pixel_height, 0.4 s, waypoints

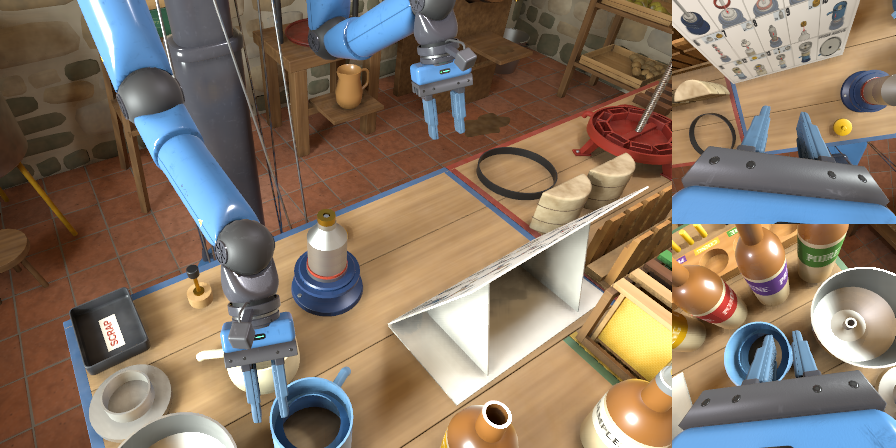R -87 630 295, 14 77 -62, -98 1 -21, 25. L 206 475 752, 21 94 -27, -97 17 -17, 39. Base. Camera 776, 0 69 72, 100 -1 0

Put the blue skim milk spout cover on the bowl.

R269421103498495503500 L445127302 B500500500
